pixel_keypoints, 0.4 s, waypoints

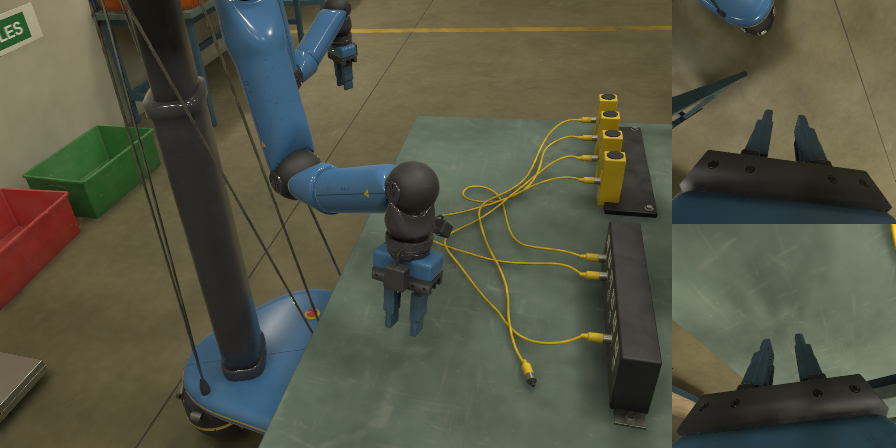R 106 152 944, 0 91 41, 85 22 -48, 32. L 27 -430 1846, 11 82 56, -48 -46 75, 32. Base. Camera 1530, -10 -83 -55

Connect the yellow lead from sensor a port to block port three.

R570554501550647503579665499 L504231500 B500500500
